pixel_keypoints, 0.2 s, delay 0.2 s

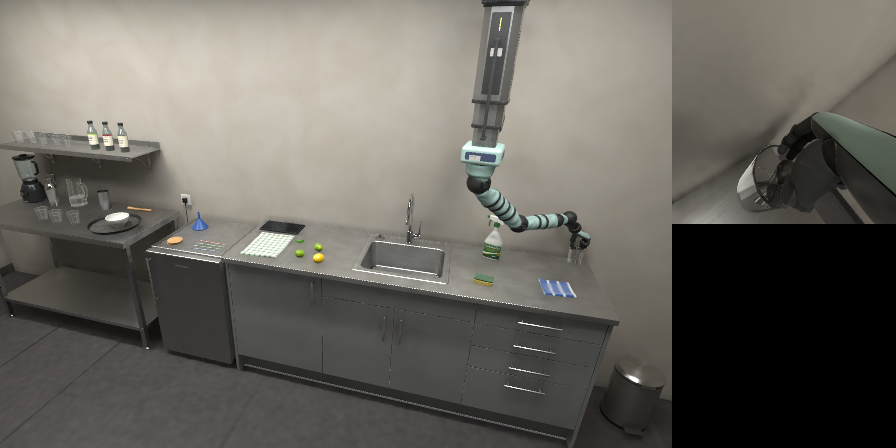R 1404 136 2404, 2 90 44, 99 -8 13, 41, tips 15 19 124, 23 75 125, 5 75 125, -11 40 66, -27 37 60. Base. Camera 1172, 1 -92 -40

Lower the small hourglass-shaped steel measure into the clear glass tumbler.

R744503497733531497745529498t500490500i501506500m500505500r500500499l500500500 B500500500
